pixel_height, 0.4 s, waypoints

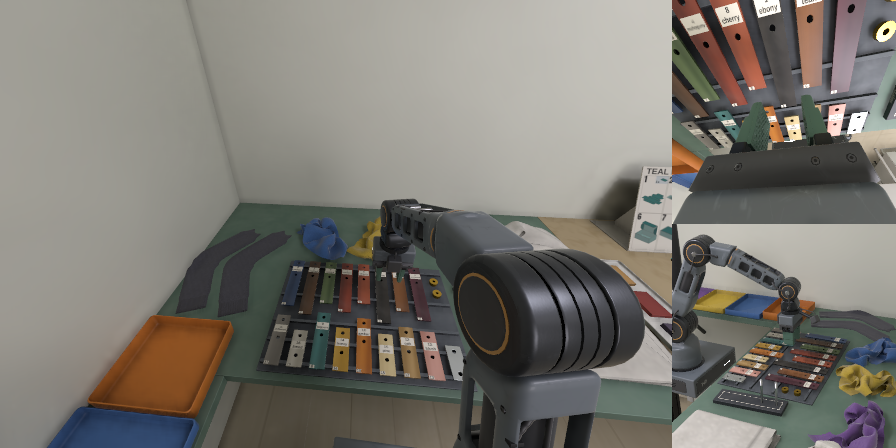R 138 495 453, 0 100 3, 100 0 -10, 42. Base. Camera 628, 0 59 80, 100 0 0

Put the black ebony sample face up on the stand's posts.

R382284058510499499504 B500500500
